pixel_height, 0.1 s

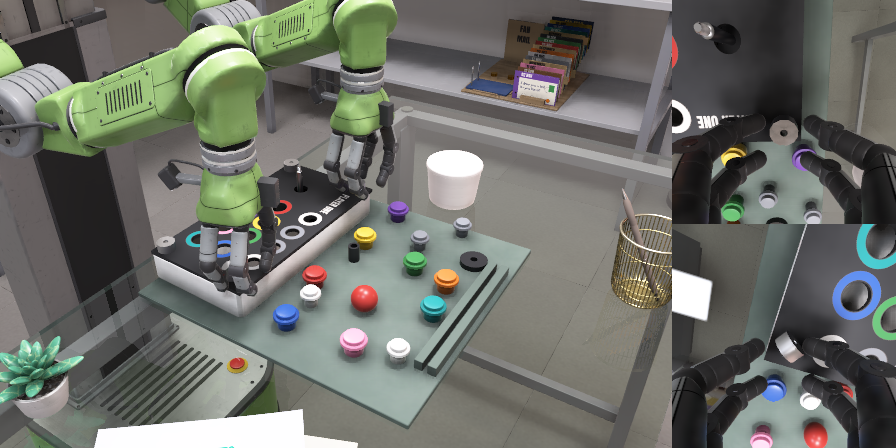R -124 480 627, 0 100 0, 27 0 96, 31, tips 19 -23 146, 18 24 147, -18 23 146, -18 -23 146. L 28 478 843, 0 100 0, 61 0 79, 31, tips 18 24 146, 18 -24 147, -18 -23 147, -18 23 147. Base. Camera 551, -1 55 84, 100 2 0

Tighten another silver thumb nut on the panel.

R244269071500442500501t500500500i500500500m500500500r500501500 L364179072500442500499t501499500i500500500m500500500r500500500 B500500500
